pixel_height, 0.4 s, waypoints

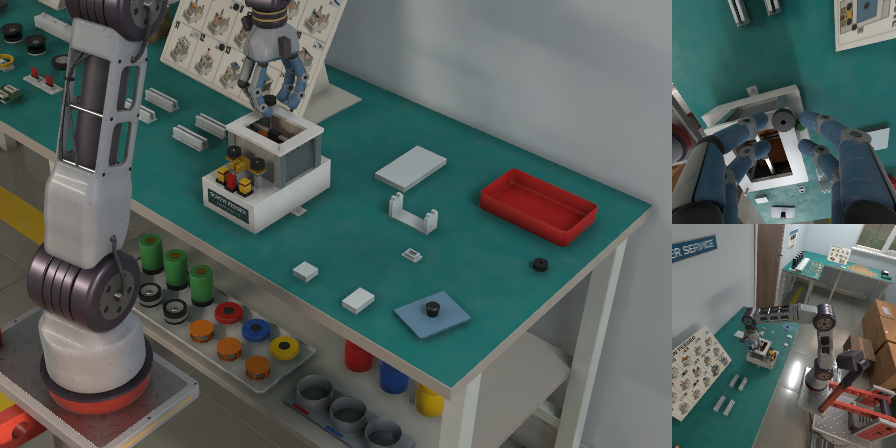R -88 947 1642, 4 100 -6, 82 0 57, 34, tips 19 -25 147, 18 25 147, -18 24 147, -18 -25 147. Base. Camera 1100, 1 59 80, 100 -2 0

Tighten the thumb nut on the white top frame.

R277098154500444500501t500499500i500500500m500500500r500500500 B500500500
